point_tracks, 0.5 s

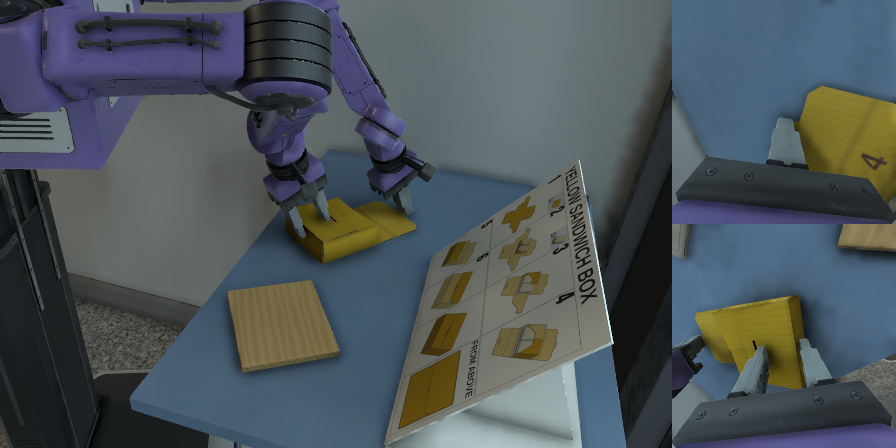R -46 -5 1029, 24 70 67, -79 54 -29, 44. L 141 -35 1161, 30 66 69, -77 59 -24, 0. Base. Camera 592, 5 -85 -53
0: (290.7, 169.4, 0.948)
1: (323.9, 210.7, 1.038)
2: (295.5, 229.7, 1.019)
10: (390.7, 162.7, 1.078)
11: (400.5, 208.7, 1.159)
12: (407.6, 203.0, 1.163)
base: (0.000, 0.000, 0.000)

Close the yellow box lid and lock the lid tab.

0: (291.3, 170.4, 0.949)
1: (324.1, 211.7, 1.039)
2: (296.0, 230.5, 1.021)
10: (387.2, 161.0, 1.070)
11: (397.0, 207.6, 1.150)
12: (404.3, 201.9, 1.154)
